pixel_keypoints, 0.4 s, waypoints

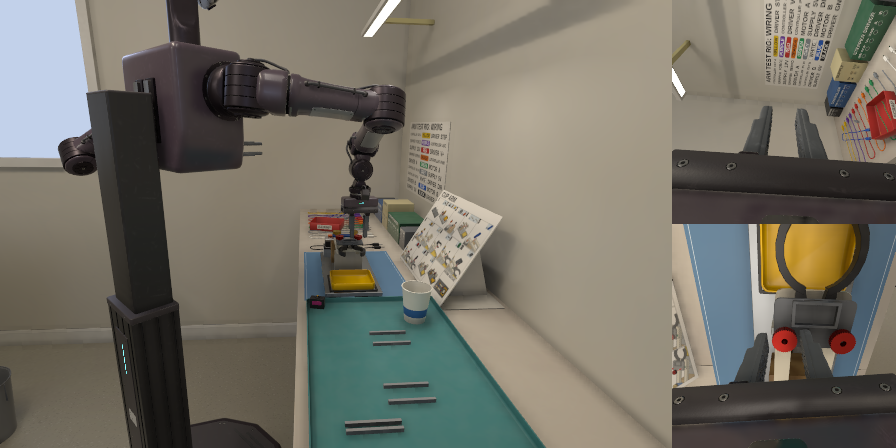R 73 32 1199, -2 97 26, -98 4 -21, 32. L -294 -286 1405, 89 -11 44, -1 97 26, 24. Base. Camera 1349, 2 -97 -26

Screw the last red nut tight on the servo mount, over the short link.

R523459500524511514518517485 L390387500 B500500500
